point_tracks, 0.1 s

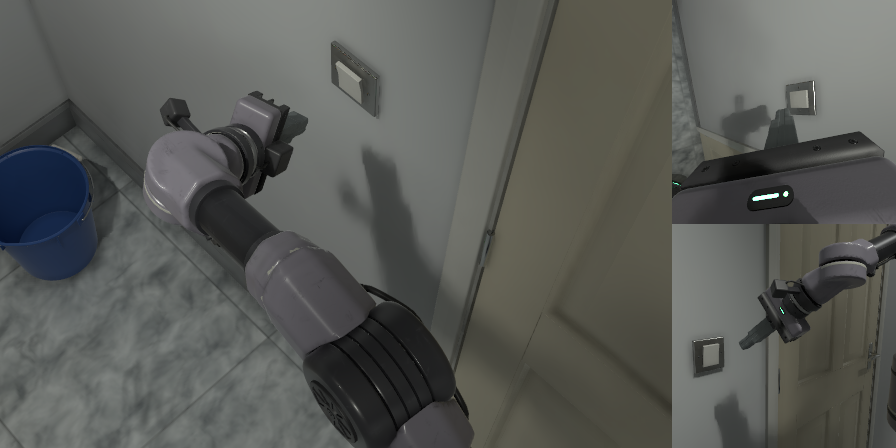R -52 -126 1215, 39 -30 87, 33 -84 -44, 0. Camera 2237, -1 -49 -87
0: (248.9, 145.0, 1.111)
1: (291.2, 129.7, 1.219)
2: (296.1, 115.6, 1.211)

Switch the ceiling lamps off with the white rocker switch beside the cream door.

0: (245.3, 142.7, 1.136)
1: (287.7, 113.1, 1.238)
2: (290.8, 98.8, 1.226)
